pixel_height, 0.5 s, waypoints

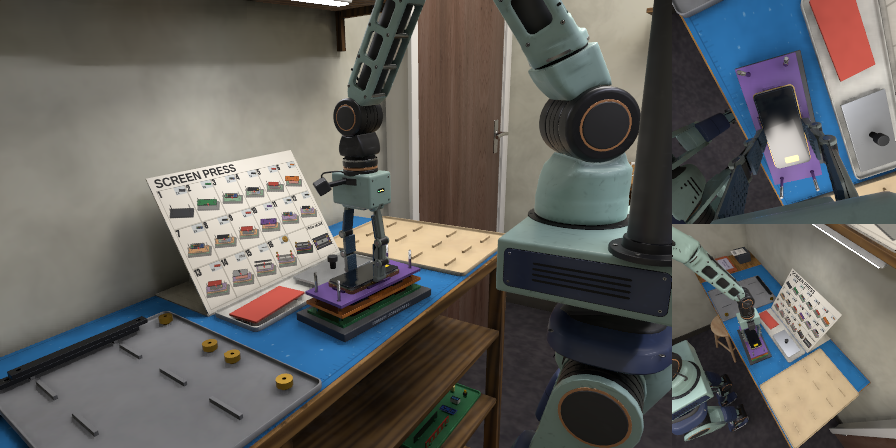R 37 339 881, 0 100 0, -70 0 72, 61. Base. Camera 430, -1 28 96, 100 5 0

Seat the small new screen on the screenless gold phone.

R363264091500500500515
